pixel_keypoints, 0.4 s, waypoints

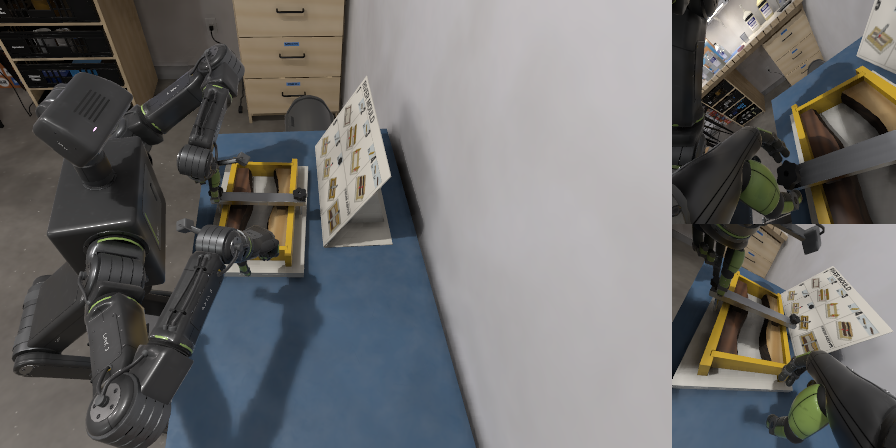R -185 85 987, -4 64 77, 46 -67 58, 49, tips 15 15 125, 24 79 125, 7 79 125, -10 40 66, -21 39 59. L -322 -91 1144, -4 64 77, 24 75 -61, 47, tips 15 -16 125, 23 -78 125, 6 -78 125, -10 -41 65, -22 -39 59. Base. Camera 946, 4 -64 -77

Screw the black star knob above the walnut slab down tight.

R413505500t500500500i500500500m500500500l500500500 L371397500385461501373435499t500501500i500500500m500500500r500501500l500500501
